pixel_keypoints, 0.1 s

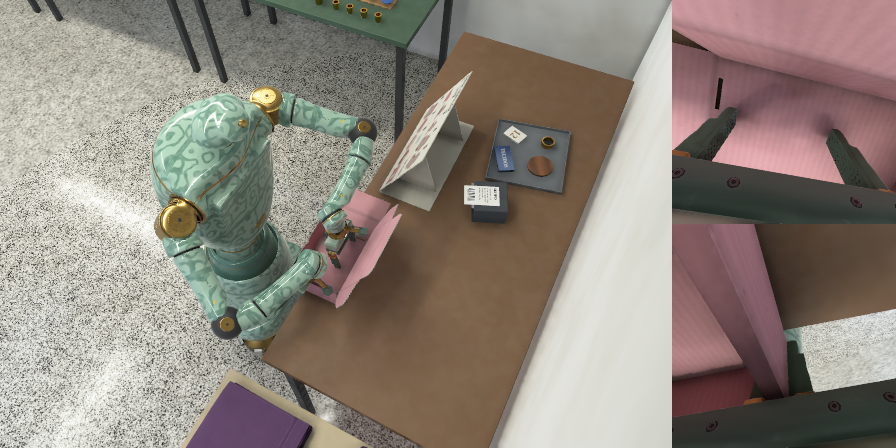R -114 193 1874, -21 37 90, -45 78 -43, 9. L 30 91 1924, 20 56 80, -45 78 -43, 100. Base. Camera 1715, -7 -52 -85

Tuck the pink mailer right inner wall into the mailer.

R471573501465585500462592502 L501510500500562500516518500 B500500500
